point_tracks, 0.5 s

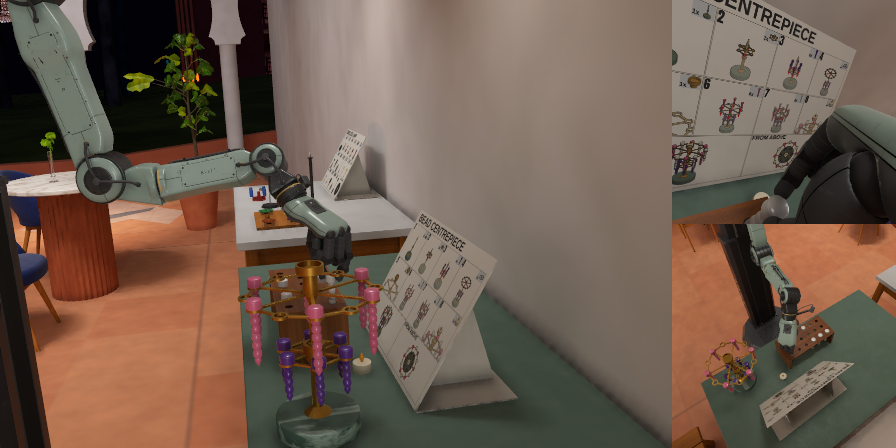R -10 100 1337, 7 97 22, 82 7 -57, 8, tips 19 37 148, 21 74 150, 8 53 78, -13 51 69. Camera 594, -5 -97 -23
0: (325.7, 214.6, 1.311)
1: (324.5, 270.5, 1.345)
2: (335.6, 272.0, 1.329)
3: (0.019, 0.037, 0.148)
4: (0.021, 0.074, 0.150)
5: (0.008, 0.053, 0.078)
6: (-0.013, 0.051, 0.069)

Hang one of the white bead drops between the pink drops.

0: (324.3, 169.0, 1.274)
1: (324.5, 227.8, 1.306)
2: (332.6, 228.6, 1.294)
3: (0.020, 0.041, 0.148)
4: (0.022, 0.071, 0.149)
5: (0.008, 0.053, 0.077)
